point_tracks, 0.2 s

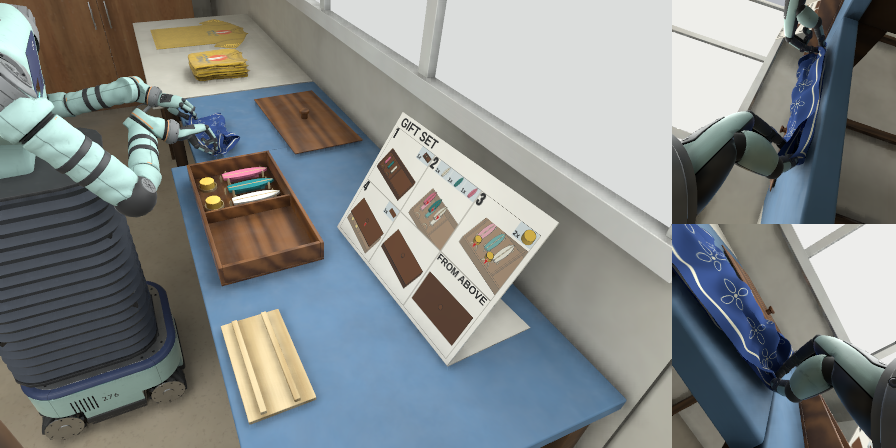R -353 -213 1322, 51 64 57, 74 -67 10, 0, tips 13 33 103, 14 46 104, 5 37 55. L -461 -344 1485, 58 46 67, -80 18 57, 0, tips 13 -33 103, 14 -46 103, 6 -37 55. Base. Camera 677, 2 -79 -62
0: (183.7, 116.6, 1.253)
1: (209.9, 151.2, 1.321)
2: (215.2, 146.7, 1.323)
3: (0.013, 0.033, 0.103)
4: (0.014, 0.046, 0.104)
5: (0.005, 0.037, 0.055)
10: (161.7, 92.8, 1.404)
11: (190.6, 117.8, 1.491)
12: (194.5, 115.9, 1.480)
13: (0.013, -0.033, 0.103)
14: (0.014, -0.046, 0.103)
15: (0.006, -0.037, 0.055)
base: (0.000, 0.000, 0.000)

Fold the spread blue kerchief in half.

0: (183.7, 116.5, 1.253)
1: (207.5, 153.3, 1.320)
2: (217.7, 144.6, 1.324)
3: (0.013, 0.017, 0.104)
4: (0.013, 0.062, 0.105)
5: (0.005, 0.037, 0.062)
10: (161.8, 92.7, 1.404)
11: (189.0, 118.6, 1.496)
12: (196.3, 115.0, 1.475)
13: (0.012, -0.018, 0.105)
14: (0.012, -0.061, 0.105)
15: (0.006, -0.036, 0.062)
